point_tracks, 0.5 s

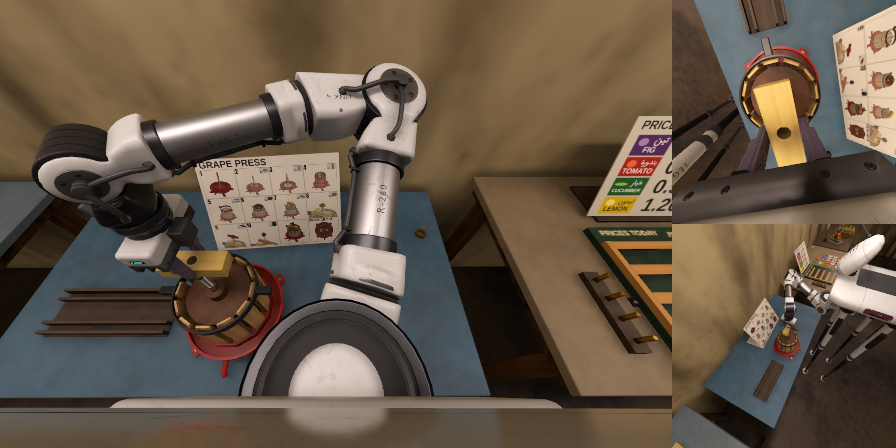R -263 67 430, 0 58 81, 0 -81 58, 40. Base. Head 0 54. Camera 1467, 0 -58 -81
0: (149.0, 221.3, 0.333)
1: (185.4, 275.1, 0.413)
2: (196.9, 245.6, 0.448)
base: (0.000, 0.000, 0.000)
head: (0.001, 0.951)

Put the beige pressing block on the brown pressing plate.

0: (147.3, 227.6, 0.338)
1: (187.5, 269.4, 0.429)
2: (191.5, 258.9, 0.442)
